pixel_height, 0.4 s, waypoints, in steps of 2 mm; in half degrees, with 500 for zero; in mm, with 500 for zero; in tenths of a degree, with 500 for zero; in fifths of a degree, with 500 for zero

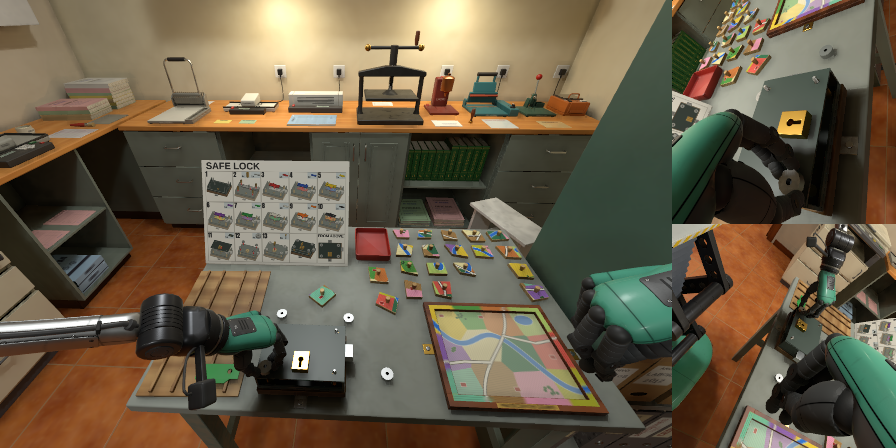R 289 314 155, 0 100 0, -100 0 8, 0, tips 15 59 118, 22 44 122, 5 40 120, -10 42 57, -21 42 51. L -134 517 260, 0 100 0, -82 0 -57, 17, tips 16 -31 124, 24 -62 125, 7 -63 125, -10 -43 56, -22 -42 51. Base. Head 6 34. Camera 1396, 0 60 80, 100 1 0

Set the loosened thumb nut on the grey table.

R598366541t502504498i499497499m500501500r500500500l500500500 L264363440501435500485t501490497i499504498m500504499r500500500l501500501 B500500500
